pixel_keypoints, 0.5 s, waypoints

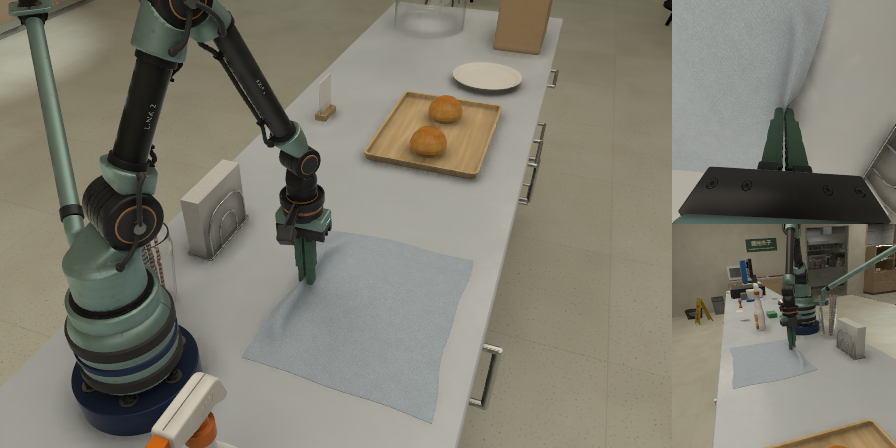R -49 89 997, 2 79 61, -94 -19 28, 3. Camera 705, -1 -80 -60

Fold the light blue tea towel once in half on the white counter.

R507443425515539429499534431
